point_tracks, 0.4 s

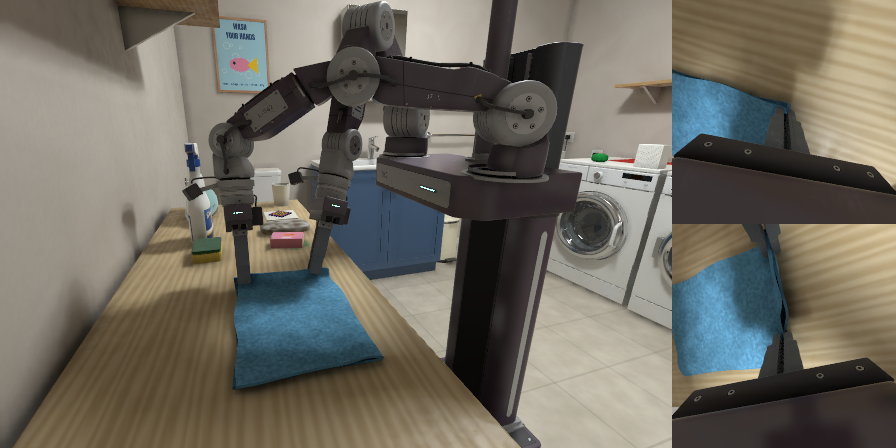R -44 90 676, -22 98 -2, -28 -4 96, 4. L -182 104 647, 6 99 10, -28 -8 96, 5. Camera 317, 0 -96 -30
0: (326.3, 209.7, 0.679)
1: (314.9, 267.3, 0.665)
2: (312.4, 265.3, 0.688)
10: (237.7, 215.4, 0.635)
11: (243.0, 274.3, 0.659)
12: (243.2, 277.2, 0.635)

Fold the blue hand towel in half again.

0: (325.3, 209.5, 0.689)
1: (313.7, 266.0, 0.676)
2: (311.7, 264.5, 0.696)
10: (237.8, 214.8, 0.644)
11: (243.0, 273.2, 0.665)
12: (243.1, 275.5, 0.646)
